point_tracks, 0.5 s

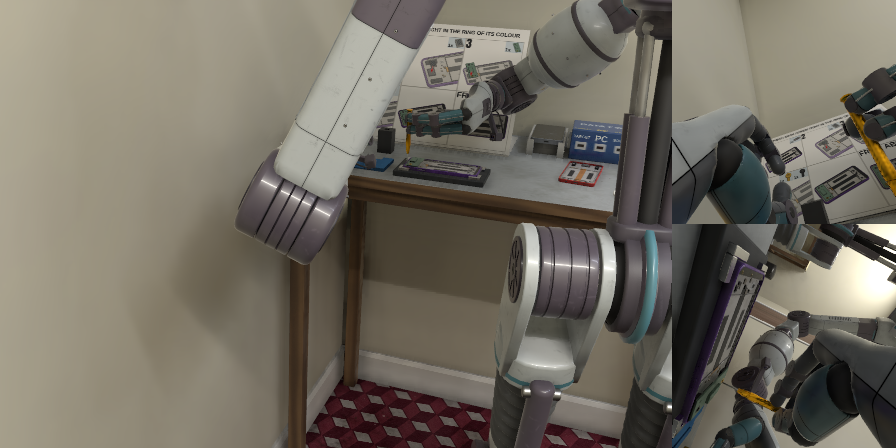R 158 -203 1418, -99 10 3, 0 35 -94, 1, tips 21 45 153, 33 66 155, 8 68 155. L 72 -218 1518, 43 5 90, 1 100 -6, 3, tips 24 -41 133, 27 -75 135, 9 -54 93. Base. Camera 1254, 3 -93 -37
0: (474.4, 115.1, 1.414)
1: (413.7, 120.3, 1.428)
2: (414.8, 122.5, 1.408)
3: (0.021, 0.045, 0.153)
4: (0.033, 0.066, 0.155)
5: (0.008, 0.068, 0.155)
10: (345.5, 110.3, 1.409)
11: (369.0, 126.2, 1.517)
12: (368.8, 115.7, 1.518)
13: (0.024, -0.041, 0.133)
14: (0.027, -0.075, 0.135)
15: (0.009, -0.054, 0.093)
base: (0.000, 0.000, 0.000)

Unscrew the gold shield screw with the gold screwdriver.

0: (475.6, 111.2, 1.403)
1: (414.5, 115.5, 1.425)
2: (414.9, 117.6, 1.406)
3: (0.024, 0.056, 0.149)
4: (0.032, 0.061, 0.153)
5: (0.008, 0.063, 0.152)
10: (345.4, 110.2, 1.410)
11: (368.9, 126.2, 1.517)
12: (368.7, 115.5, 1.519)
13: (0.024, -0.042, 0.132)
15: (0.009, -0.054, 0.092)
